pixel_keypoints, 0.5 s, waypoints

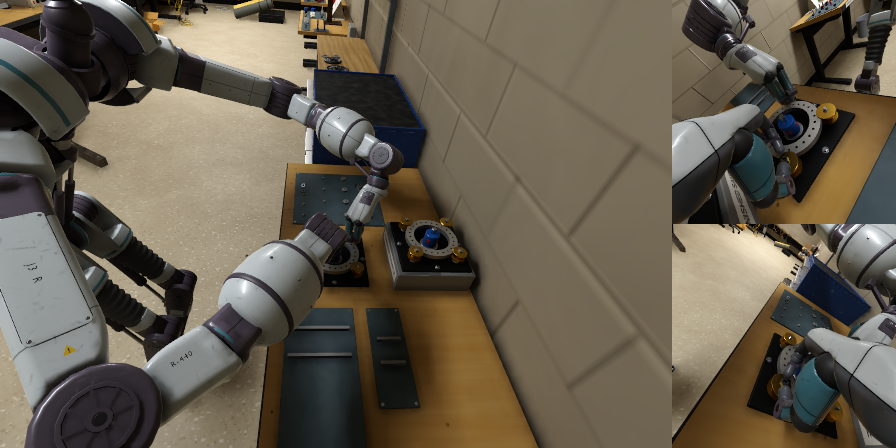R -59 116 921, -8 75 66, 7 -66 75, 5, tips 24 40 133, 26 77 136, 9 54 92. L 58 37 1021, -9 73 67, 40 -59 70, 6, tips 25 -39 134, 27 -77 135, 9 -54 92. Base. Camera 1554, 8 -74 -66

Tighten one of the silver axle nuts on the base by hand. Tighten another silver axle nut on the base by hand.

R480512503482563504474552501t500500500i500500500 L523470504516512500519517507t499499500m500500500 B500500500
